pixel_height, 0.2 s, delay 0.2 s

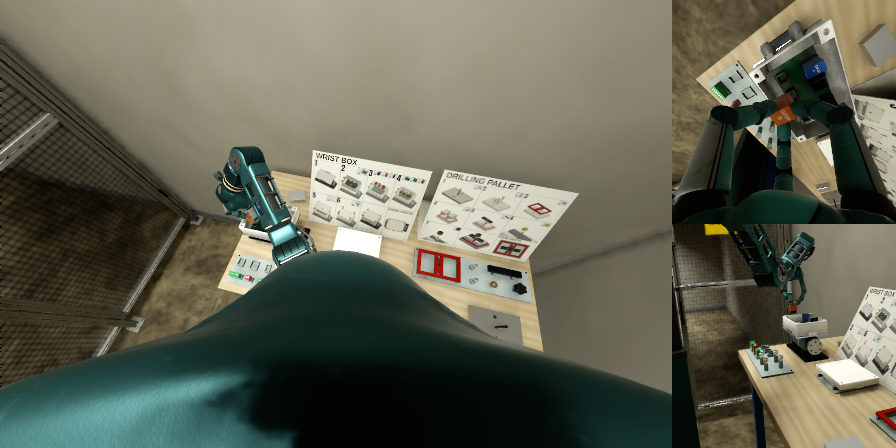R -285 649 366, 0 100 0, 96 0 28, 21, tips 0 -19 152, 16 9 151, -17 10 152. Base. Camera 853, 0 89 45, 100 0 0

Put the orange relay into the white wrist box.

R266204180500501499486t500515493i482489489m519489489
